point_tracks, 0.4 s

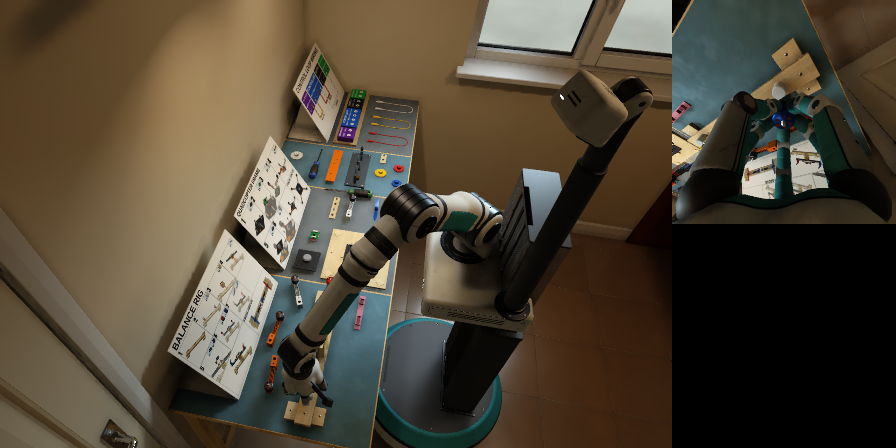R -83 443 1247, 2 60 80, -98 -14 13, 21, tips 0 -18 146, 17 -6 146, 10 15 146, -11 15 146, -18 -6 147. Base. Camera 1378, 1 -65 -76
0: (300.7, 371.5, 1.151)
1: (311.7, 388.0, 1.244)
2: (297.1, 385.2, 1.249)
3: (0.000, -0.018, 0.146)
4: (0.017, -0.006, 0.146)
5: (0.010, 0.015, 0.146)
6: (-0.011, 0.015, 0.146)
7: (-0.018, -0.006, 0.147)
base: (0.000, 0.000, 0.000)

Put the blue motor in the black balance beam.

0: (300.0, 379.3, 1.156)
1: (309.1, 390.4, 1.257)
2: (299.8, 388.6, 1.260)
3: (-0.001, 0.007, 0.128)
4: (-0.018, 0.005, 0.119)
5: (-0.012, -0.015, 0.115)
6: (0.009, -0.017, 0.117)
7: (0.020, 0.008, 0.114)
